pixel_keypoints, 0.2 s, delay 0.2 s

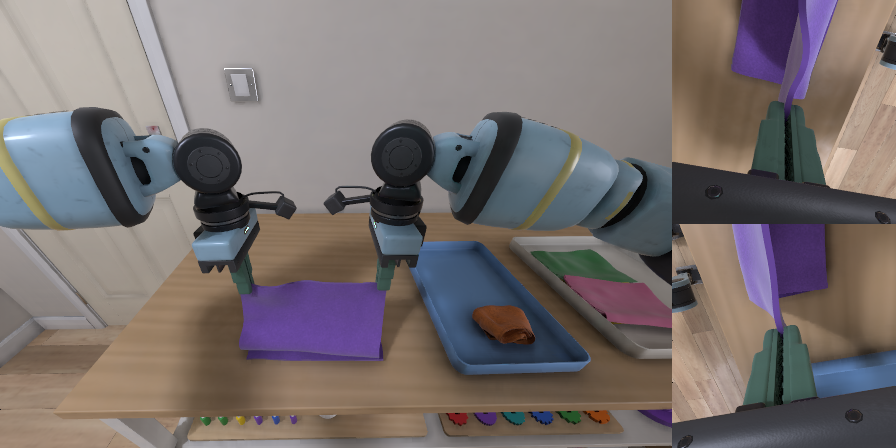R 79 94 374, -2 88 48, -2 -48 88, 3. L -153 102 379, 2 87 48, 2 48 -87, 3. Base. Head 0 32. Camera 1197, 0 -85 -53

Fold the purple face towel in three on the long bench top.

R561441408548550458547539446 L380453413402559460406547447 B500500500
